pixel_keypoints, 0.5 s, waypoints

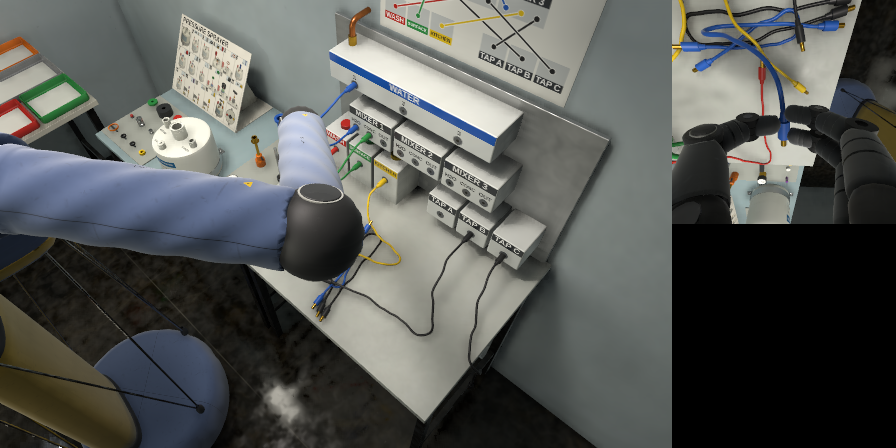R -93 8 1270, -2 56 83, -68 60 -42, 6, tips 0 -16 158, 15 10 160, -15 15 160. Base. Camera 1961, -6 -60 -80

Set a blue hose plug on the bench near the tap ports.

R466450465471490467465495471t500508496i500493497m500493497 B500500500
